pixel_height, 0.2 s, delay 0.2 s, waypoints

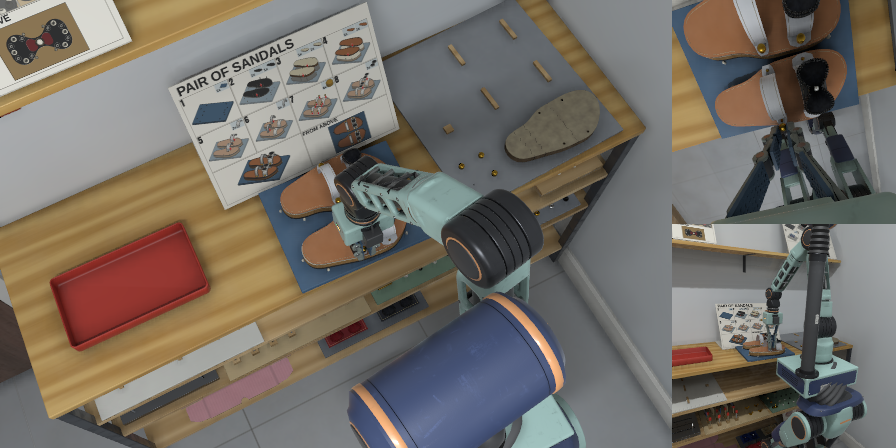R -12 1342 525, 0 100 -1, 91 0 41, 12. Base. Camera 1428, -5 92 40, 100 5 0

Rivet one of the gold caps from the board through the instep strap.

R363249081501499501495 B500500500
